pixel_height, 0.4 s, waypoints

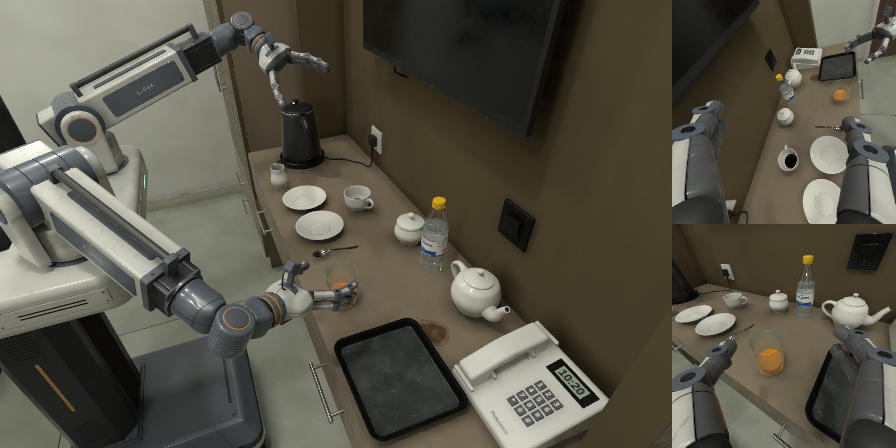R -45 582 595, 59 29 76, 79 0 -61, 107, tips 0 -62 146, 12 62 147, -12 62 147. L -100 332 1060, 67 47 -58, -75 43 -51, 126, tips 0 75 145, 12 -74 147, -12 -74 147. Camera 760, -3 60 80, 100 4 0

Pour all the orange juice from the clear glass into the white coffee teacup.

R319285116498497501501t500500500i500500500m500500500 L302084427500500500500
